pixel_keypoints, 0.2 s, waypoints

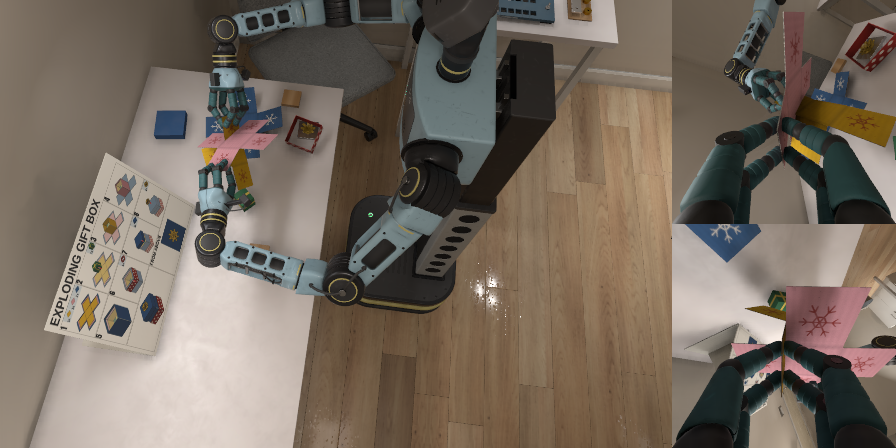R -274 -263 1292, 1 94 33, 88 15 -44, 0, tips 18 -5 130, 19 5 130, -19 4 130, -19 -7 130. L -283 -137 1219, -3 -87 49, 31 45 83, 0, tips 18 3 129, 19 -7 131, -19 -5 130, -19 5 130. Base. Camera 2118, 2 -37 -93

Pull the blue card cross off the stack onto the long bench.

R383271481388342493395343493t500523485i500467474m500466473r500533476 L379478500385418500381411500t501478485i500536471m500534472r500470479 B500500500
